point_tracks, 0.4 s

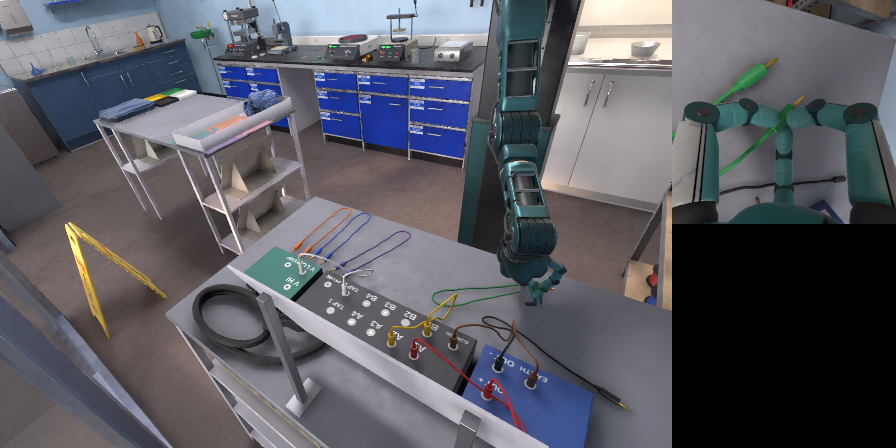R 471 153 780, 62 64 45, 37 27 -89, 11, tips 0 -15 136, 11 6 135, -12 7 136. Base. Camera 1503, -12 -79 -60
0: (520.4, 258.3, 0.726)
1: (533.9, 286.5, 0.794)
2: (546.0, 292.4, 0.767)
3: (0.000, -0.015, 0.136)
4: (0.011, 0.006, 0.135)
5: (-0.012, 0.007, 0.136)
base: (0.000, 0.000, 0.000)

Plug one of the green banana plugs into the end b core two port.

0: (506.7, 256.9, 0.745)
1: (529.7, 284.8, 0.799)
2: (538.2, 290.6, 0.774)
3: (0.000, -0.013, 0.135)
4: (0.011, 0.006, 0.134)
5: (-0.010, 0.005, 0.135)
